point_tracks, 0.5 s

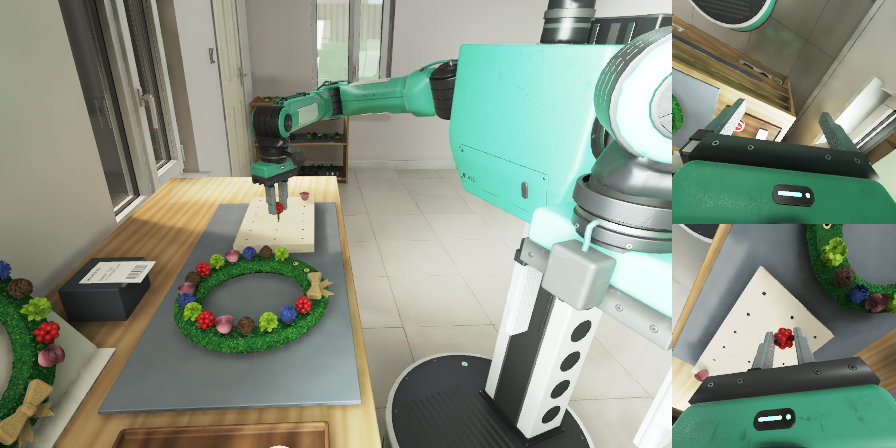R -144 -42 944, 0 90 43, -58 35 -74, 28. L 191 114 304, 0 90 43, 35 40 -84, 110. Base. Camera 485, 1 -90 -43
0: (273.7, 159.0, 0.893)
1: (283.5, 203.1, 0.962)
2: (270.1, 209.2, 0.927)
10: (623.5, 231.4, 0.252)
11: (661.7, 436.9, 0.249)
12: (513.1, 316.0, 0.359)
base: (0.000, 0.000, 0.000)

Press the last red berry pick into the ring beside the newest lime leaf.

0: (284.4, 172.0, 0.802)
1: (290.3, 221.8, 0.861)
2: (284.3, 224.9, 0.846)
10: (623.6, 231.6, 0.252)
11: (661.7, 437.1, 0.249)
12: (513.2, 316.1, 0.359)
